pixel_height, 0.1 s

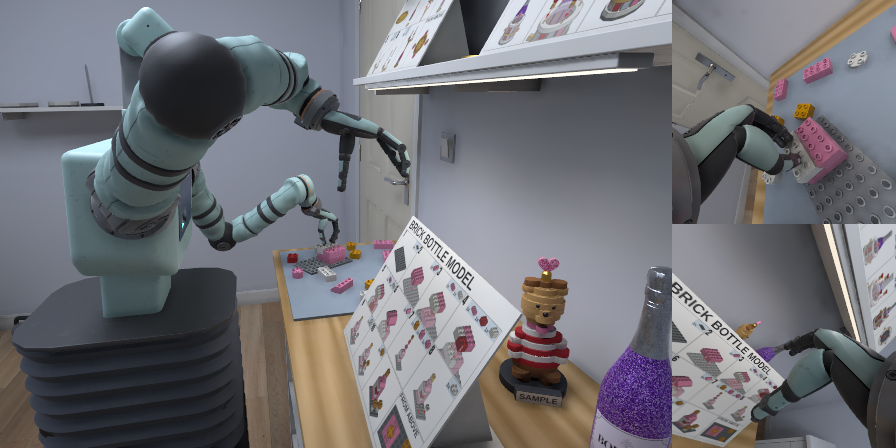R 55 120 642, 21 95 -23, 97 -23 -7, 81, tips 13 -10 103, 18 89 104, 3 89 105. L -30 429 1246, 0 100 0, -77 0 -64, 19, tips 12 -23 104, 17 -55 105, 3 -56 105. Base. Camera 504, 0 29 96, 100 2 0

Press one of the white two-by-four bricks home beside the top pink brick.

R371177383t500500500 L328241070500500500501t500500500i500500500m500500499 B500500500
